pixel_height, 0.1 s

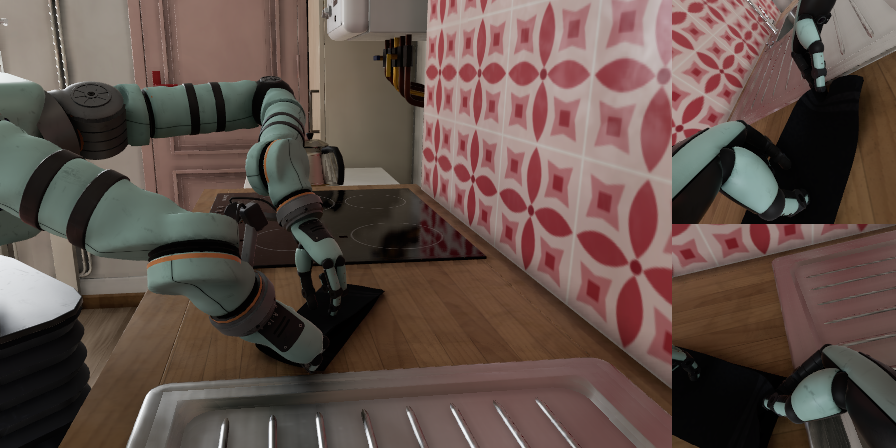R -43 302 565, -5 64 76, 83 45 -32, 0, tips 18 36 104, 13 47 106, 5 36 57. L -19 302 684, 3 100 -5, -68 6 73, 15, tips 13 -19 104, 13 -58 105, 5 -36 62. Camera 323, 0 27 96, 100 0 0

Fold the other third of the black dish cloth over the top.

R296348022499500498503t493490500i500505499m500500505 L323309015502498501493t501493499i501506499m500500498
